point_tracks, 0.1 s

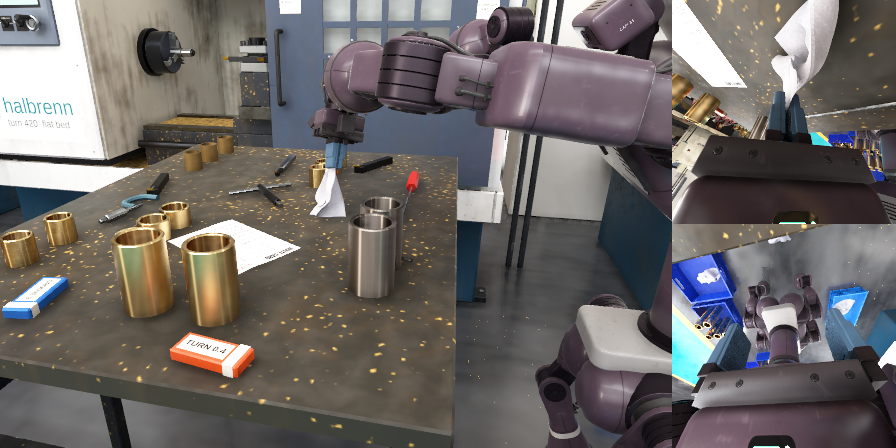R 337 -220 999, 1 93 38, 23 -37 90, 94. L -4 -127 1010, -14 99 0, 91 12 40, 3. Camera 373, -1 -93 -38
0: (505.7, 54.8, 0.954)
1: (500.6, 121.3, 0.948)
2: (496.4, 111.8, 1.050)
10: (340.9, 104.9, 1.010)
11: (338.1, 162.9, 1.014)
12: (328.0, 161.0, 1.005)

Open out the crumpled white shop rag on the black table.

0: (505.9, 54.7, 0.954)
1: (500.7, 121.1, 0.947)
2: (496.6, 111.8, 1.050)
10: (352.4, 115.5, 1.046)
11: (348.2, 171.0, 1.044)
12: (339.7, 169.0, 1.036)
